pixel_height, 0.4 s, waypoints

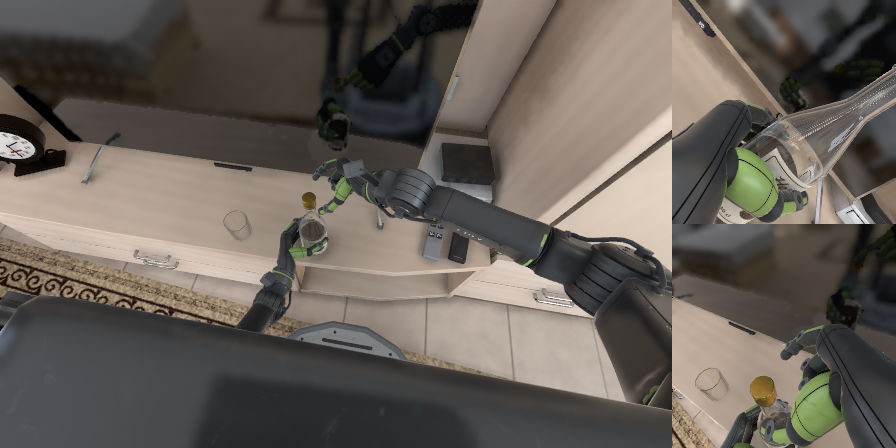R -32 544 368, -67 74 -7, -10 0 99, 44, tips 12 7 124, 21 91 125, 8 42 64, -10 38 59, -21 38 54. L -51 722 372, 85 1 53, 53 2 -85, 56, tips 15 -12 124, 22 -83 125, 4 -83 125, -13 -84 121, -28 -87 109. Camera 809, 0 88 48, 100 0 0

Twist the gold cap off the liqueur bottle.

R315191271502503467499t500501500i501500500m500500500r500500499l501500500 L316229088500500500485t505446480i499532493m501517496r501509499l499505501
